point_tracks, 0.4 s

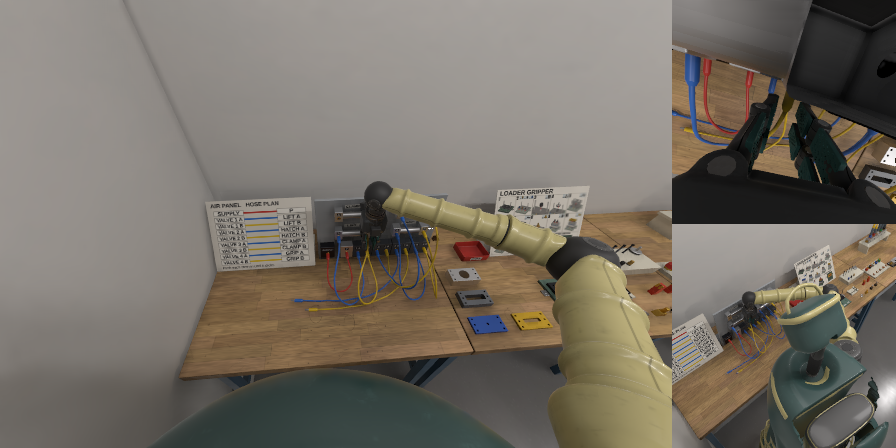R 124 65 843, -1 64 76, 100 -5 6, 26. Head 6 43. Camera 810, 0 -73 -68
0: (372.5, 219.3, 0.751)
1: (362.0, 240.6, 0.842)
2: (374.0, 240.0, 0.844)
head: (0.099, 0.751)

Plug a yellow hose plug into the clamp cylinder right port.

0: (372.4, 218.6, 0.748)
1: (362.1, 240.0, 0.839)
2: (373.7, 239.5, 0.841)
head: (0.096, 0.749)
